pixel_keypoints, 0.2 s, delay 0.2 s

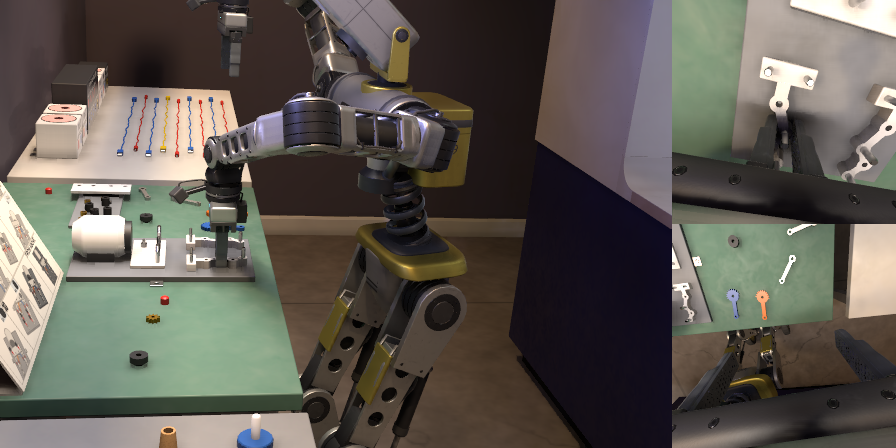R -236 -348 1928, -8 95 30, -27 -31 91, 110. L -219 65 1650, -7 94 34, -17 -34 92, 17. Base. Camera 1547, 7 -94 -33

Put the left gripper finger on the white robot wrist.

R393194528389278523390271525 L387461500385545497385554502 B500500500
